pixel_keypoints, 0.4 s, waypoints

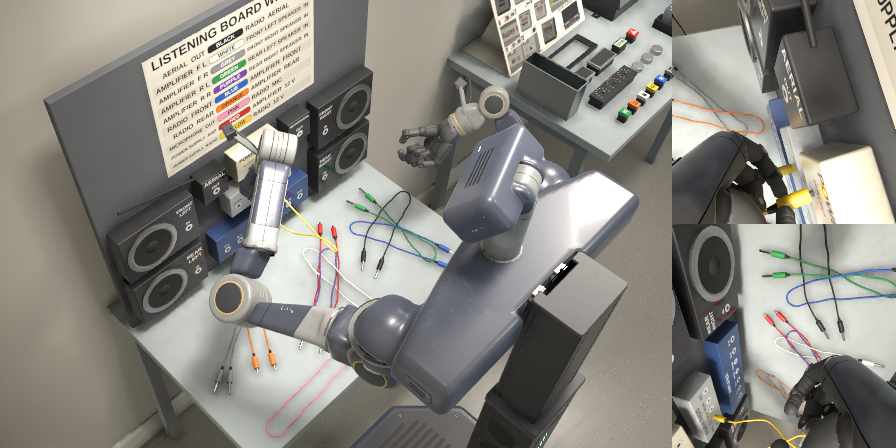R 140 -173 1717, -97 17 -16, -2 62 79, 13, tips 17 27 106, 18 66 108, 6 44 74, -10 40 66, -21 39 60. L -169 -109 1675, 6 -24 97, 50 -83 -24, 1, tips 17 -35 106, 19 -58 108, 7 -43 65, -10 -41 57, -21 -40 52. Base. Camera 1571, 2 -62 -79

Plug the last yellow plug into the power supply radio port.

R609373500560378500559393500t500500500i500500500m500500501r500500500l500500500 L411436499423417500419424499t503484490i503516490m500499499r500498499l500500499
